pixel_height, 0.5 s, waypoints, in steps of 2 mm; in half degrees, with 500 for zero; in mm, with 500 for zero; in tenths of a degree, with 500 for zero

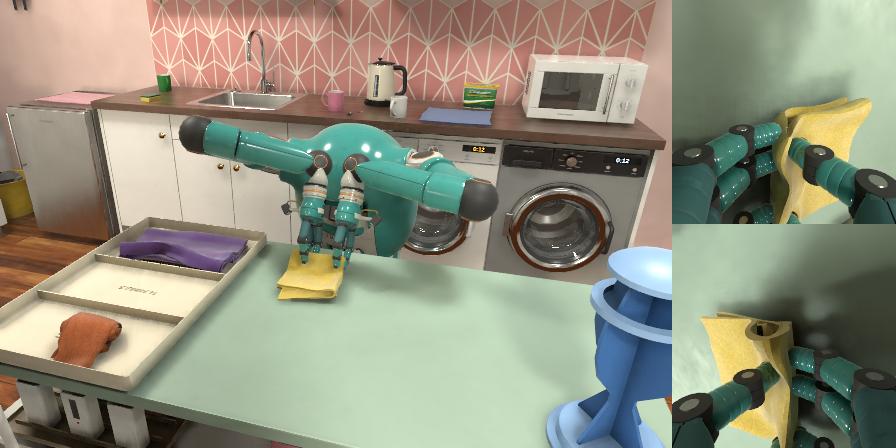R -67 566 1062, -11 86 -51, 28 51 81, 4, tips 0 -11 144, 12 10 145, -12 11 145. L 10 566 1040, -19 86 -48, -22 -51 -83, 3, tips 0 11 144, 12 -10 145, -12 -9 145. Base. Camera 1408, 0 41 91, 100 -1 0

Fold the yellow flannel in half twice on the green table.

R307257418503500499496t500521488i500485493m500483493 L338262419502501499497t500478488i500515493m500516493 B500500500
